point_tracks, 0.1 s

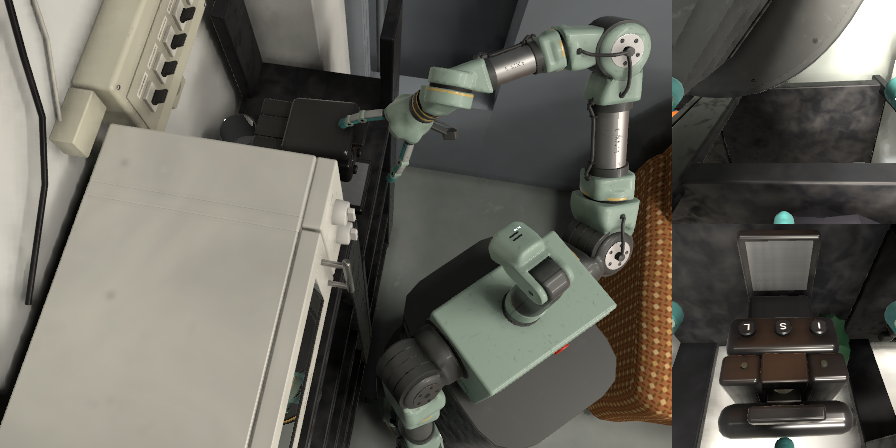R 90 -171 1260, -44 24 87, -61 63 -48, 142, tips 0 -82 147, 71 41 147, -72 42 146. L 170 564 1931, -1 25 97, 25 94 -24, 142, tips 0 82 147, 71 -41 147, -71 -41 147. Camera 2484, -7 -34 -94
0: (412.1, 114.2, 1.156)
1: (402.0, 115.4, 1.299)
2: (355.8, 161.2, 1.221)
3: (0.000, -0.082, 0.147)
4: (0.071, 0.041, 0.147)
5: (-0.072, 0.042, 0.146)
10: (393.8, 407.7, 1.815)
11: (397.4, 433.1, 1.912)
12: (382.9, 380.1, 1.951)
13: (0.000, 0.082, 0.147)
14: (0.071, -0.041, 0.147)
15: (-0.071, -0.041, 0.147)

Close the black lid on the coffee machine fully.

0: (412.5, 114.8, 1.158)
1: (402.6, 116.1, 1.301)
2: (356.4, 161.8, 1.223)
3: (0.000, -0.081, 0.147)
5: (-0.071, 0.040, 0.147)
10: (393.9, 407.7, 1.815)
11: (397.4, 433.0, 1.912)
12: (382.9, 380.0, 1.951)
